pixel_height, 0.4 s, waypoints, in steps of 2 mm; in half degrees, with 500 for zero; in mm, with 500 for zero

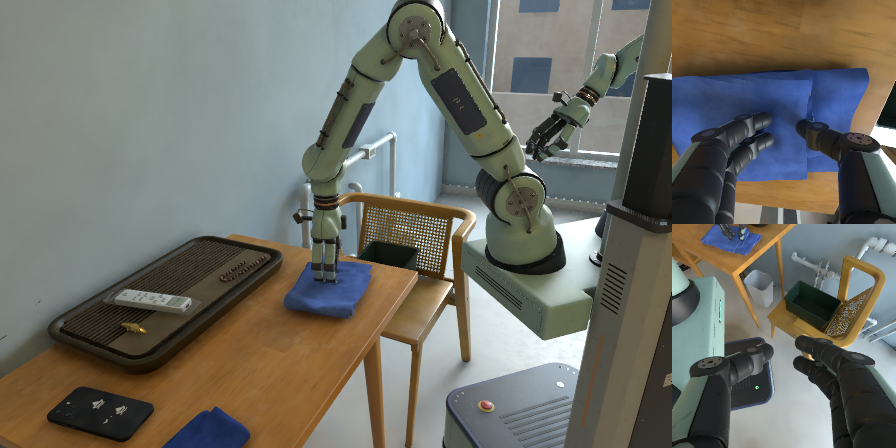R 573 410 1383, -62 78 -7, -7 3 100, 26, tips 0 -25 176, 15 23 178, -15 24 178. L -37 604 1068, 0 100 0, 23 0 97, 30, tips 0 27 176, 15 -25 178, -15 -25 178. Camera 1384, -1 41 91, 100 4 0

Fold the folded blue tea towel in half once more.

R538151487500500500501t500500500i500500500m500500500 L329270391500500500498t500498500i500501500m500501500
